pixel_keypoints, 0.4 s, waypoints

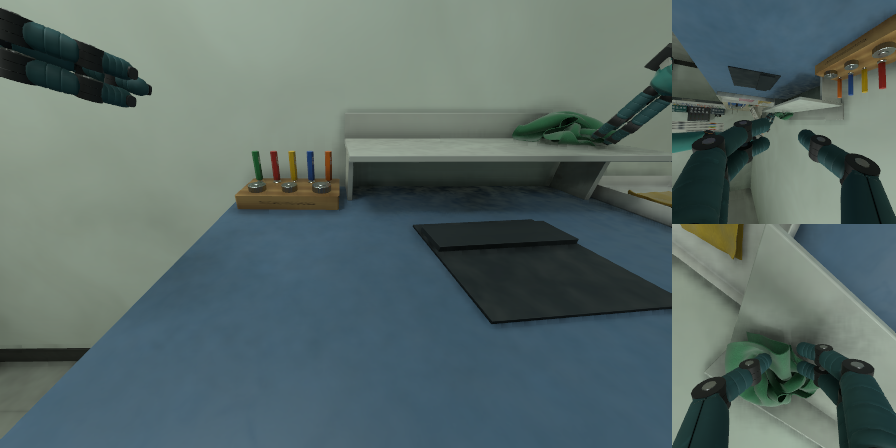R 555 -190 450, 4 45 89, -75 60 -27, 27, tips 0 -22 146, 12 22 147, -12 22 147. L -202 -134 211, 85 17 50, -39 -44 81, 30, tips 0 24 145, 12 -23 147, -12 -23 146. Base. Head 0 28. Camera 1063, 0 -88 -48

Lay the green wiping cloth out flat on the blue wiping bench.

R845270523771357513765368522t500507500i500493500m500493500 L099160500295290492276284510t500500500i500500500m500500500 B500500500
